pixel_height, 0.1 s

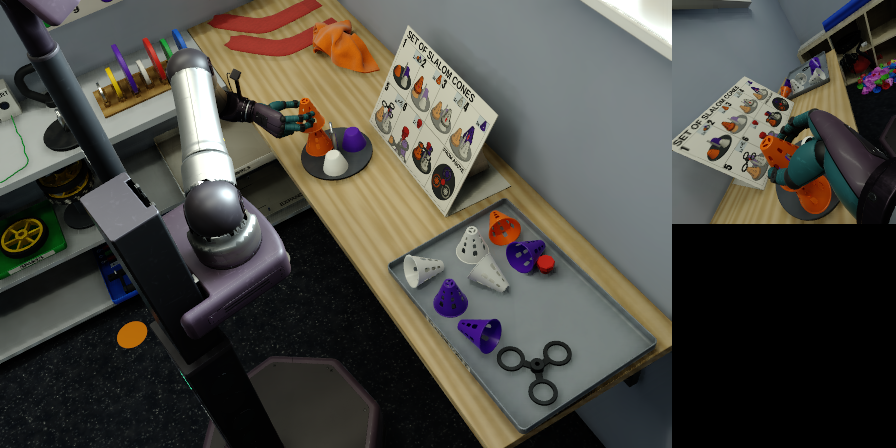R -280 1278 1472, 87 30 39, 41 0 -91, 44, tips 15 13 125, 24 69 125, 6 75 125, -10 41 61, -22 40 55. Base. Camera 1434, -12 76 64, 99 16 0

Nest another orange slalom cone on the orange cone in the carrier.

R307109152501504499485t501506499i500496499m500498499r500500500l500500500
